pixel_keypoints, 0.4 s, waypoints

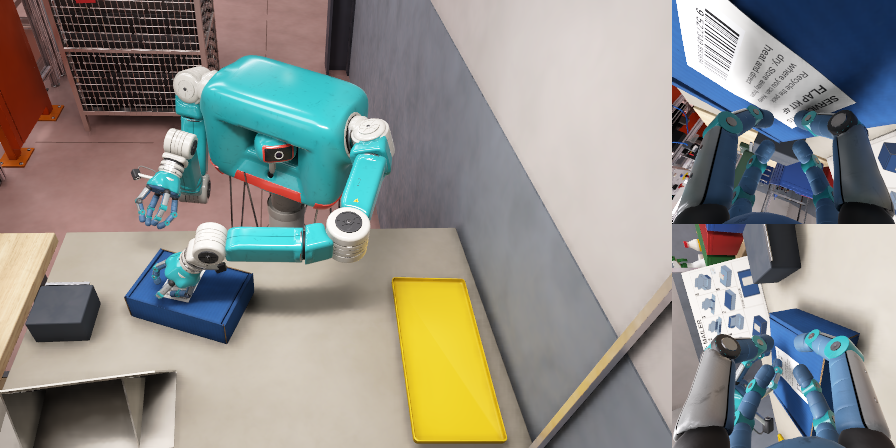R -459 -7 1265, -27 94 -22, 74 35 58, 30, tips 0 -22 123, 22 0 123, 0 22 123, -22 0 123. L -398 147 1189, -63 50 59, 71 67 20, 30, tips 0 22 123, 22 0 123, 0 -22 123, -21 0 123. Base. Camera 1061, 7 -71 -70

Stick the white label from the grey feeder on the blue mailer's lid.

R333429500306489498327500501t500500500i500500500m500500500r500500500 L357554511344600511324576509t500510503i500500501m500500500r500500500 B500500500
